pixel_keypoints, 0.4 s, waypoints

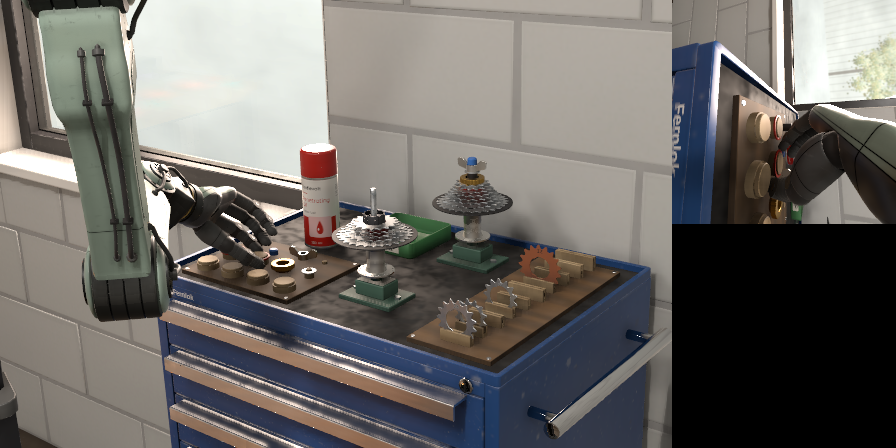R -136 47 1824, 73 61 31, -2 -43 90, 46, tips 19 23 149, 27 88 150, 5 88 149, -16 88 145. Base. Camera 656, -5 -94 -33

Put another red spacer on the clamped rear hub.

R365476500419551502420529498t501505500i500495500m500496500r500494500 B500500500
